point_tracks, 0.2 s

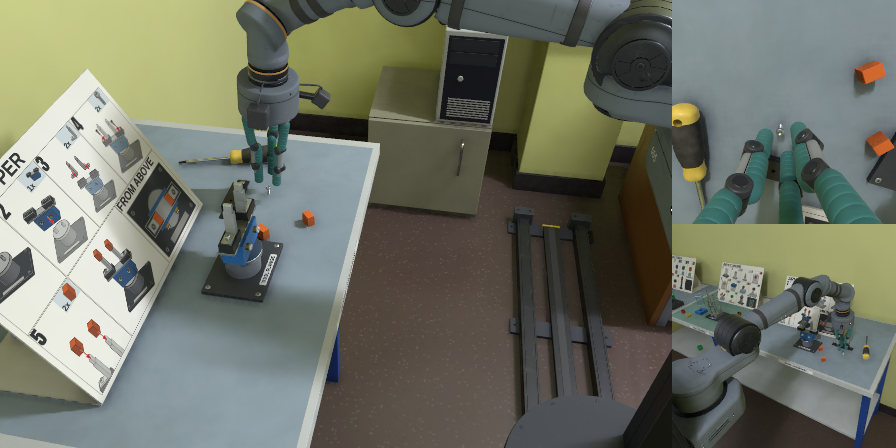R -121 -91 1126, -7 72 69, 76 49 -43, 22. Base. Camera 733, -1 -75 -67
0: (267.7, 117.1, 1.043)
1: (260.0, 167.5, 1.135)
2: (276.5, 177.9, 1.117)
base: (0.000, 0.000, 0.000)

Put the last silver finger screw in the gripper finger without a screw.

0: (267.5, 121.0, 1.049)
1: (259.3, 170.6, 1.141)
2: (275.7, 181.2, 1.123)
